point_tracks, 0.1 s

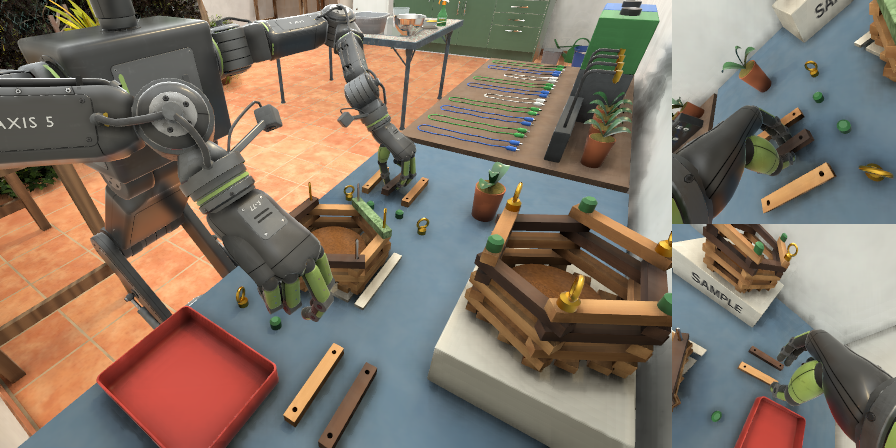R -49 84 414, 2 78 62, 83 33 -44, 34, tips 15 22 125, 24 71 125, 7 71 125, -10 40 66, -21 40 59. L 140 -103 861, 1 79 62, -84 -33 44, 13, tips 15 -33 125, 24 -61 125, 7 -61 126, -10 -42 56, -22 -42 51. Base. Camera 482, -3 -78 -62
0: (281.6, 213.0, 0.339)
1: (276.2, 285.4, 0.426)
2: (312.0, 304.6, 0.402)
3: (0.015, 0.022, 0.125)
4: (0.024, 0.071, 0.125)
5: (0.007, 0.071, 0.125)
6: (-0.010, 0.040, 0.066)
7: (-0.021, 0.040, 0.059)
10: (397.0, 134.8, 0.787)
11: (386.2, 179.1, 0.869)
12: (398.6, 182.9, 0.854)
13: (0.015, -0.033, 0.125)
14: (0.024, -0.061, 0.125)
15: (0.007, -0.061, 0.126)
16: (-0.010, -0.042, 0.056)
17: (-0.022, -0.042, 0.051)
base: (0.000, 0.000, 0.000)

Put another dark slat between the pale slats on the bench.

0: (281.7, 213.1, 0.339)
1: (276.3, 285.5, 0.426)
2: (312.2, 304.7, 0.402)
3: (0.015, 0.021, 0.125)
6: (-0.010, 0.041, 0.066)
7: (-0.022, 0.040, 0.059)
10: (396.9, 136.0, 0.788)
11: (388.7, 180.9, 0.867)
12: (396.1, 183.2, 0.858)
13: (0.016, -0.043, 0.121)
14: (0.023, -0.056, 0.124)
15: (0.006, -0.055, 0.123)
16: (-0.011, -0.043, 0.056)
17: (-0.021, -0.041, 0.052)
